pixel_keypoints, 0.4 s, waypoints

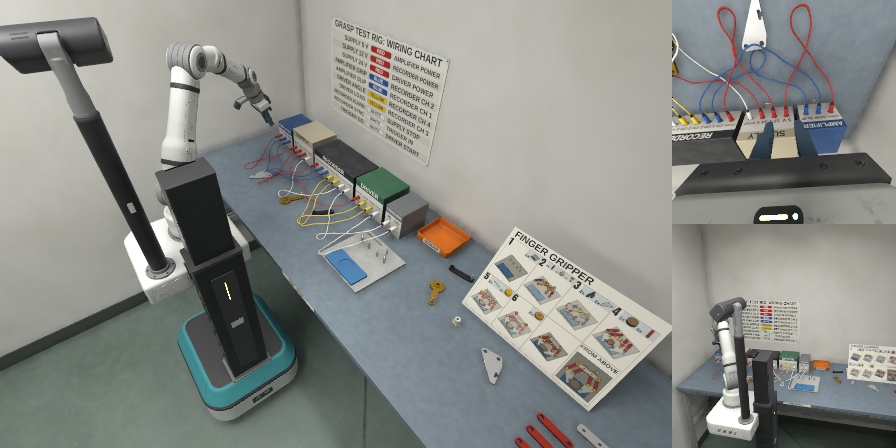R -299 -459 1648, 27 55 79, -59 -55 59, 28. Base. Camera 1015, 1 -73 -68

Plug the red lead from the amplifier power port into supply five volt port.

done
